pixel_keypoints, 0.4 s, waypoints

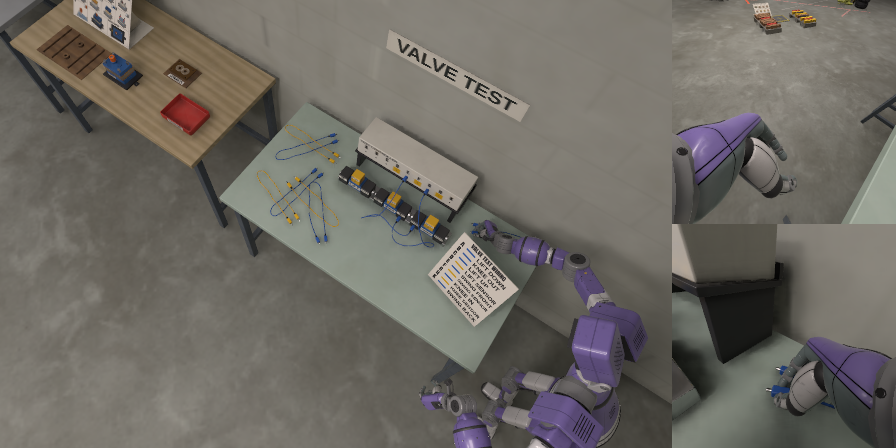R 652 38 2389, -44 25 86, 27 -88 39, 0, tips 14 35 124, 18 58 125, 6 44 71, -10 40 63. L 352 613 1943, 7 -24 97, 81 -55 -20, 13, tips 15 -27 124, 15 -67 125, 7 -43 74, -10 -40 66. Base. Camera 2198, 2 -41 -91

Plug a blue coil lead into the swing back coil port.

R658498492639510493639507492t504521492i502479491m500500496r500500496 L594766500t500500500i500500500m500499500r500500500 B500500500
